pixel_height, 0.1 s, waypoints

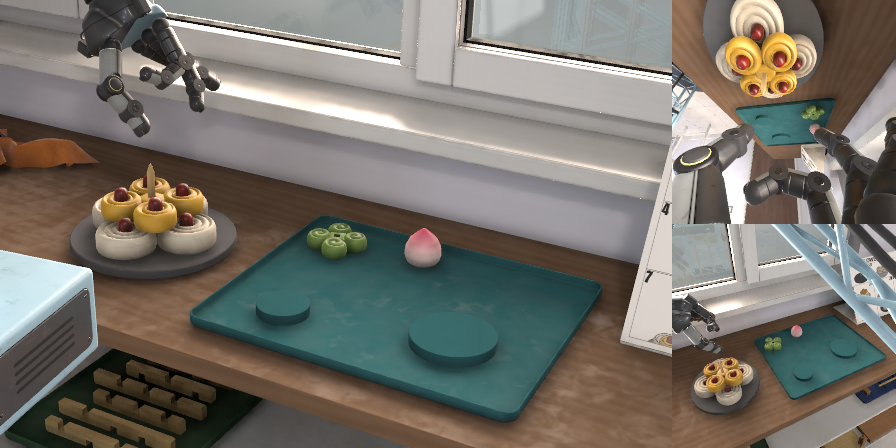R -226 517 1483, 49 81 -34, 62 -5 78, 82, tips 0 -53 178, 30 126 156, 0 52 179, -30 -25 119. Camera 716, 1 42 91, 100 -2 0

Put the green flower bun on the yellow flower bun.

R165107199500500500516t500490498i500499500m500506499r500500501
